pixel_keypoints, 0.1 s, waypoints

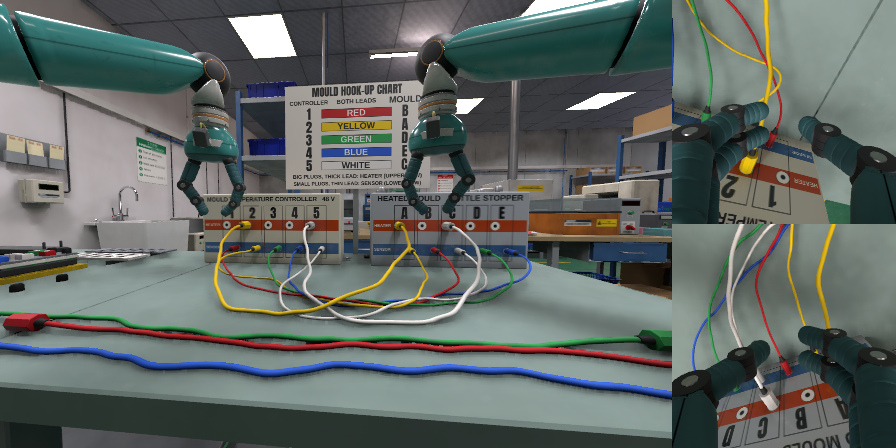R 176 -33 398, 4 99 13, -91 -2 41, 23, tips 0 -20 145, 12 20 146, -12 20 146. L -235 -32 436, -3 99 14, -97 1 -24, 24, tips 0 21 145, 12 -20 147, -12 -20 147. Base. Camera 124, 0 -100 -5

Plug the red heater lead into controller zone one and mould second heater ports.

R614362457625470453601471456t500500501i500500500m500500501 L367375459359474458381474462t500500500i500501500m500501500 B500500500
